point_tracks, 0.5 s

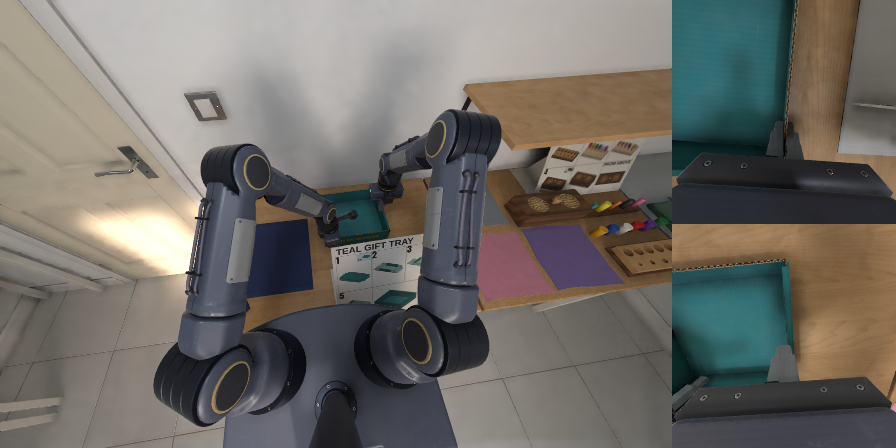R 175 -66 886, 0 53 85, 99 -14 9, 0. L 4 67 873, 21 49 84, 15 84 -53, 2. Base. Head -8 58. Camera 808, 0 -53 -85
0: (386.0, 185.2, 0.784)
1: (377.6, 206.4, 0.885)
2: (382.7, 205.7, 0.887)
10: (328.8, 225.4, 0.772)
11: (336.4, 243.3, 0.867)
12: (335.5, 238.2, 0.879)
base: (0.000, 0.000, 0.000)
head: (-0.138, 1.011)

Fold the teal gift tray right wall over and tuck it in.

0: (386.5, 186.3, 0.789)
1: (378.2, 207.3, 0.890)
2: (383.2, 206.6, 0.891)
10: (328.4, 225.7, 0.773)
11: (336.4, 243.1, 0.869)
12: (335.5, 238.5, 0.879)
head: (-0.140, 1.011)
